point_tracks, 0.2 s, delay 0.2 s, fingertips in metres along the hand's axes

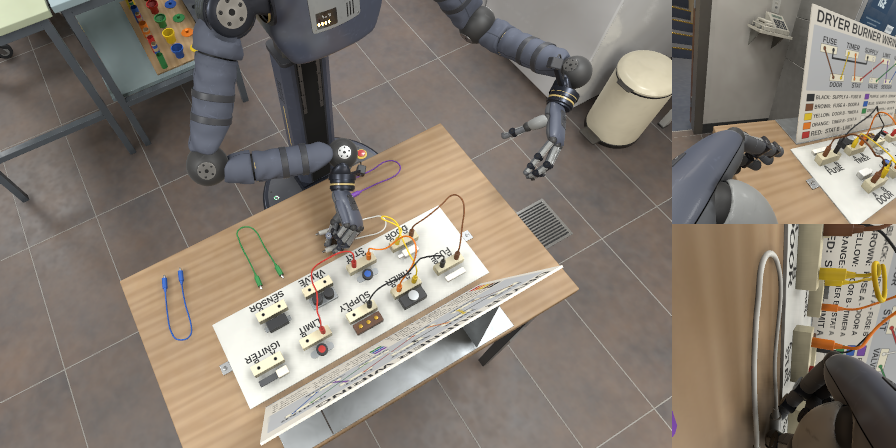R -7 52 1234, -53 79 31, 70 61 -37, 2, tips 15 34 125, 16 59 127, 6 43 74, -10 40 66, -21 39 59. L 422 -165 1183, -74 52 43, -27 -81 53, 96, tips 15 12 123, 21 -106 124, 4 -106 125, -13 -107 122, -28 -104 102. Camera 1131, -4 -46 -89
0: (358.8, 204.9, 1.197)
1: (328.8, 241.7, 1.238)
2: (335.3, 247.6, 1.230)
3 thumb: (0.015, 0.034, 0.125)
4 index: (0.016, 0.059, 0.127)
5 middle: (0.006, 0.043, 0.074)
6 ring: (-0.010, 0.040, 0.066)
7 little: (-0.021, 0.039, 0.059)
10: (564.6, 120.4, 1.131)
11: (505.5, 134.2, 1.213)
12: (528.3, 170.8, 1.152)
13 thumb: (0.015, 0.012, 0.123)
14 index: (0.021, -0.106, 0.124)
15 middle: (0.004, -0.106, 0.125)
16 ring: (-0.013, -0.107, 0.122)
17 little: (-0.028, -0.104, 0.102)

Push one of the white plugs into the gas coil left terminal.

0: (358.7, 205.1, 1.197)
1: (329.1, 242.2, 1.238)
2: (334.8, 247.4, 1.231)
3 thumb: (0.016, 0.039, 0.123)
4 index: (0.017, 0.053, 0.125)
5 middle: (0.006, 0.043, 0.071)
6 ring: (-0.010, 0.040, 0.063)
7 little: (-0.021, 0.039, 0.057)
10: (564.5, 120.6, 1.131)
11: (505.4, 134.3, 1.213)
12: (528.2, 170.9, 1.152)
